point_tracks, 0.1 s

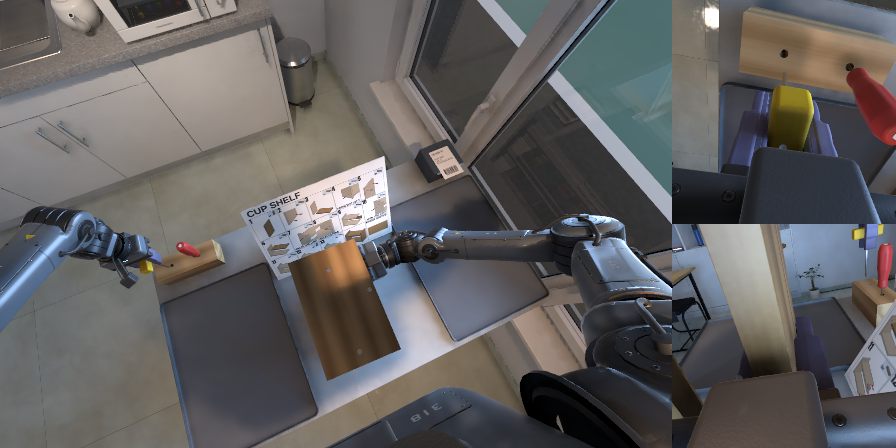R -1 132 742, -93 34 -14, -36 -88 31, 20. L -506 101 787, 1 33 94, 91 -38 13, 26. Base. Camera 964, 0 -33 -94
0: (377.3, 257.9, 0.759)
1: (337.6, 281.8, 0.736)
2: (332.0, 267.1, 0.748)
10: (117.9, 249.3, 0.673)
11: (157.8, 256.7, 0.789)
12: (141.1, 263.4, 0.784)
base: (0.000, 0.000, 0.000)

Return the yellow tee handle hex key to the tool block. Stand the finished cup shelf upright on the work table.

0: (378.4, 259.3, 0.756)
1: (337.4, 280.0, 0.737)
2: (334.5, 272.6, 0.743)
10: (117.9, 249.7, 0.673)
11: (153.1, 258.9, 0.787)
12: (145.8, 261.9, 0.785)
base: (0.004, 0.002, 0.000)
